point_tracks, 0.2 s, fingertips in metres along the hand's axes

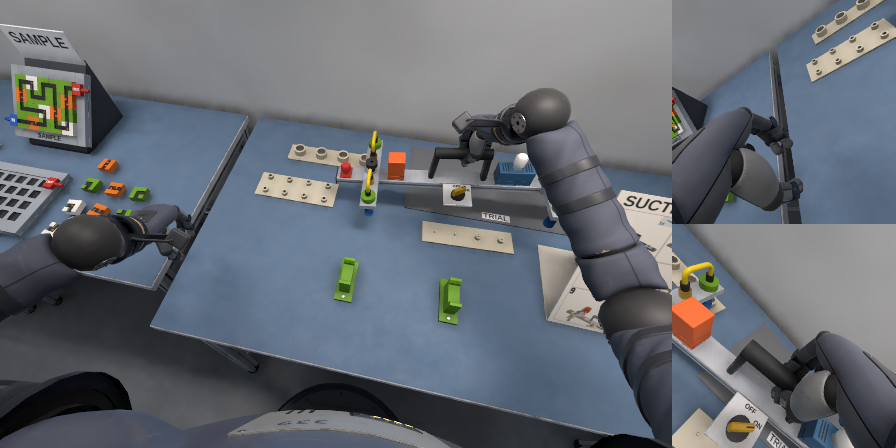R 278 -139 685, 0 55 84, -4 -83 55, 0, tips 16 40 122, 18 58 125, 4 51 124, -13 51 120, -27 57 109. L -306 39 635, 1 53 85, 1 85 -53, 38, tips 15 -20 124, 24 -74 126, 6 -73 125, -10 -40 66, -21 -39 59. Base. Head 6 57. Camera 690, 0 -54 -84
0: (486.5, 111.3, 0.584)
1: (465.6, 161.7, 0.679)
2: (463.1, 154.9, 0.690)
3 thumb: (0.016, 0.040, 0.122)
4 index: (0.018, 0.058, 0.125)
5 middle: (0.004, 0.051, 0.124)
6 ring: (-0.013, 0.051, 0.120)
7 little: (-0.027, 0.057, 0.109)
10: (151.4, 208.1, 0.533)
11: (177.6, 255.6, 0.619)
12: (184.7, 230.0, 0.650)
13 thumb: (0.015, -0.020, 0.124)
14 index: (0.024, -0.074, 0.126)
15 middle: (0.006, -0.073, 0.125)
16 ring: (-0.010, -0.040, 0.066)
17 little: (-0.021, -0.039, 0.059)
base: (0.000, 0.000, 0.000)
head: (0.103, 0.994)

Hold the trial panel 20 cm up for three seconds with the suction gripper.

0: (503.1, 105.3, 0.589)
1: (479.8, 155.9, 0.685)
2: (477.3, 149.2, 0.695)
3 thumb: (0.016, 0.068, 0.108)
4 index: (0.020, 0.036, 0.116)
5 middle: (0.004, 0.046, 0.122)
6 ring: (-0.012, 0.046, 0.118)
7 little: (-0.026, 0.055, 0.108)
10: (150.2, 208.8, 0.531)
11: (176.8, 256.3, 0.618)
12: (183.9, 230.5, 0.649)
15 middle: (0.006, -0.073, 0.126)
head: (0.102, 0.993)
